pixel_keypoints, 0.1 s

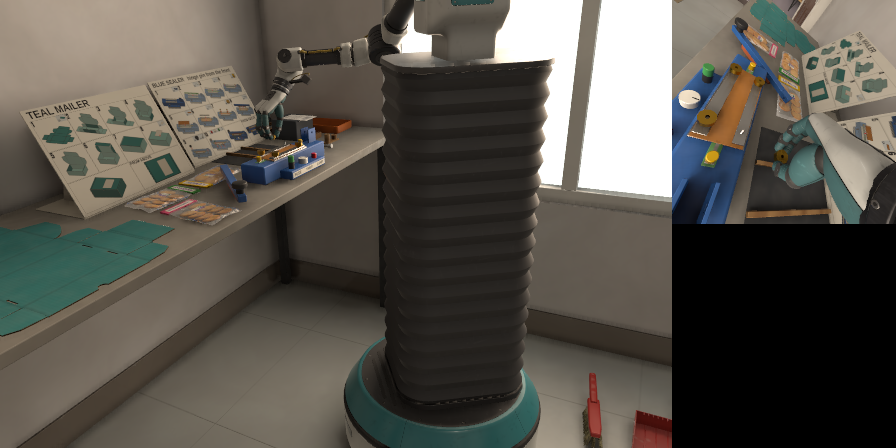R -204 -287 1785, 4 92 39, -73 30 -62, 15, tips 15 32 124, 24 60 125, 6 63 125, -10 42 56, -22 41 51. Base. Camera 1277, -5 -92 -38

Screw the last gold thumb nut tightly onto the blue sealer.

R435307492440363490437365493t501510497i500494498m500495498r500500500l501499501 B500500500
